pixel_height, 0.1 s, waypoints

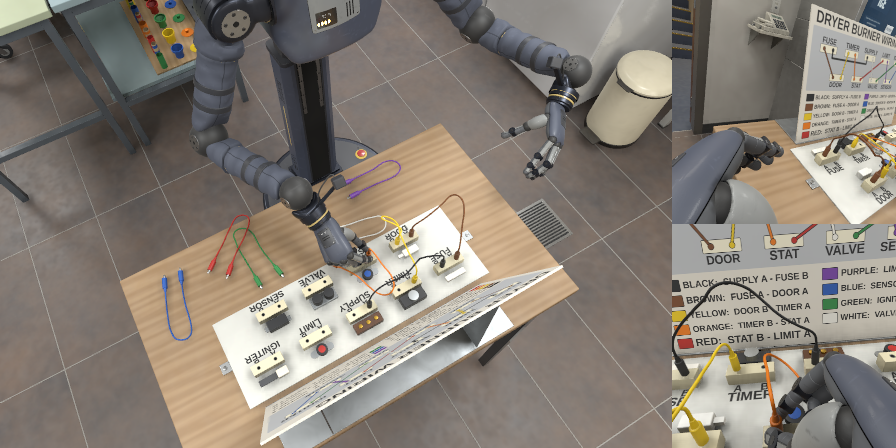R 26 1082 479, 65 76 5, 15 -6 -99, 0, tips 17 35 124, 17 56 126, 7 45 63, -10 43 56, -22 42 51. L 380 991 691, -76 59 -27, -27 9 96, 96, tips 15 12 123, 21 -106 124, 4 -106 125, -13 -107 122, -28 -104 102. Camera 1131, -4 89 46, 100 4 0

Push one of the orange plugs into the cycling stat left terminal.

R366255043502500500499t499514496i501486495m500500500r500500500l500500501 L517152140501500500500
